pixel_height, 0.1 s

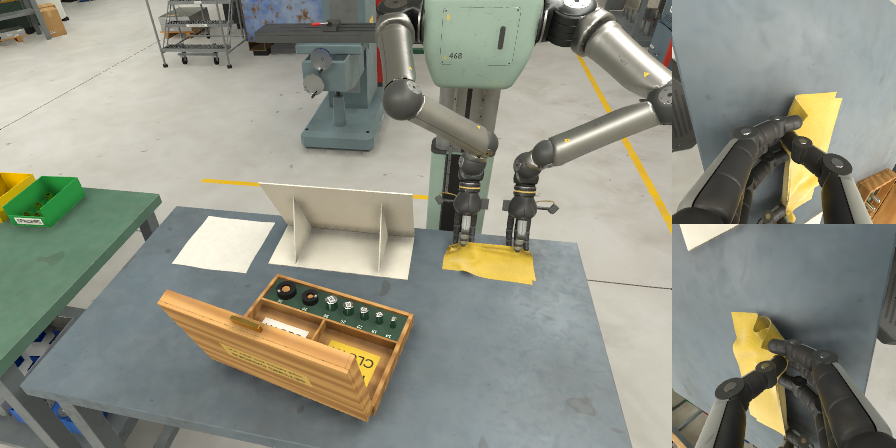R 324 888 1049, -11 89 -44, 22 45 86, 0, tips 0 -6 143, 23 -8 142, 0 9 148, -23 -2 144. L 472 888 1013, -11 89 -44, -22 -46 -86, 0, tips 0 7 144, 23 10 141, 0 -9 148, -23 2 144. Base. Camera 919, -4 61 79, 100 7 0

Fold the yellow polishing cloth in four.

R462239028498500501500t500516491m500484493r500495497 L517244029498500500500t500482489i500500500m500516493r500505497 B500500500
